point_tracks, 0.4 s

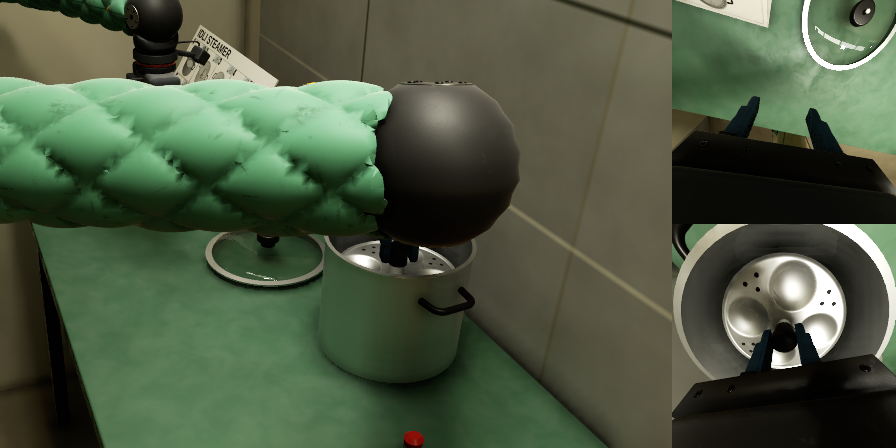R 91 41 1128, -7 88 46, -98 2 -19, 31. L -300 -143 1320, -7 89 46, 48 43 -76, 66. Base. Camera 1485, 7 -88 -46
0: (407.7, 175.3, 1.072)
1: (415.0, 250.9, 1.132)
2: (380.8, 251.8, 1.123)
10: (154.9, 68.3, 1.265)
11: (165.0, 147.0, 1.287)
12: (149.3, 129.2, 1.353)
base: (0.000, 0.000, 0.000)

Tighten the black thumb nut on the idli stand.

0: (407.3, 177.3, 1.074)
1: (413.9, 255.2, 1.128)
2: (381.4, 251.3, 1.131)
10: (154.8, 68.3, 1.265)
11: (165.0, 147.1, 1.287)
12: (149.3, 129.3, 1.353)
